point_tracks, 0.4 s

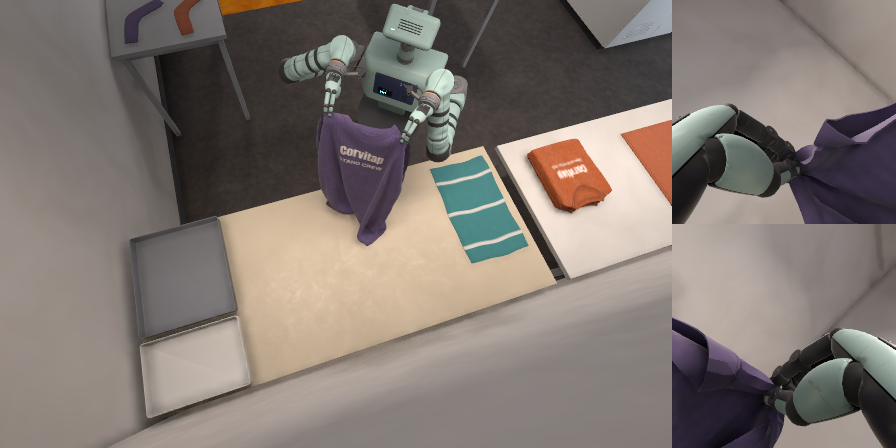R -23 -352 1009, -21 86 47, -19 44 -88, 0, tips 15 37 103, 19 48 106, 5 44 104. L 212 -258 982, -34 80 49, 33 -38 86, 0, tips 15 -43 102, 19 -51 107, 6 -43 104. Base. Camera 1430, 3 -34 -94
0: (335.9, 70.3, 0.952)
1: (328.4, 111.0, 1.018)
2: (327.1, 111.9, 1.000)
3: (0.015, 0.037, 0.103)
4: (0.019, 0.048, 0.106)
5: (0.005, 0.044, 0.104)
10: (422.9, 100.2, 0.923)
11: (404.7, 138.4, 0.990)
12: (403.8, 139.4, 0.973)
13: (0.015, -0.043, 0.102)
14: (0.019, -0.051, 0.107)
15: (0.006, -0.043, 0.104)
base: (0.000, 0.000, 0.000)

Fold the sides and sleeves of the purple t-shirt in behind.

0: (334.9, 69.7, 0.953)
1: (327.5, 110.5, 1.018)
2: (326.1, 111.3, 1.001)
3: (0.018, 0.066, 0.085)
4: (0.016, 0.024, 0.093)
5: (0.004, 0.035, 0.100)
10: (421.7, 99.4, 0.924)
11: (403.7, 137.7, 0.991)
12: (402.7, 138.7, 0.974)
13: (0.017, -0.067, 0.086)
14: (0.016, -0.023, 0.092)
15: (0.005, -0.034, 0.098)
base: (-0.020, -0.075, 0.097)
